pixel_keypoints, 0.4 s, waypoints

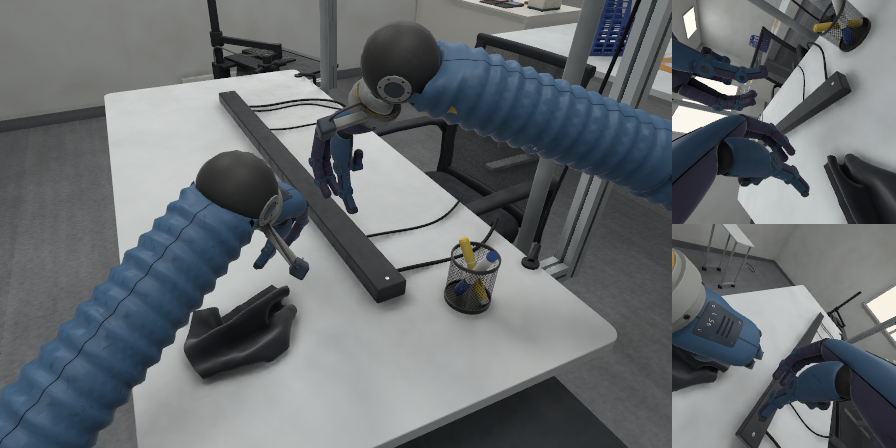R 7 -42 691, 1 83 56, -54 -46 70, 39, tips 15 13 144, 24 67 142, 6 67 142, -8 31 70. L -99 40 716, -28 58 76, -52 58 -63, 39, tips 15 -14 144, 24 -68 142, 6 -68 142, -9 -31 70. Camera 589, 0 -82 -57

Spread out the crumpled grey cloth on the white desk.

R437433628452540622435517610t500501500i500500500m500500500 L366488555360592526379559529t500500500i500500500m500500500r500500500
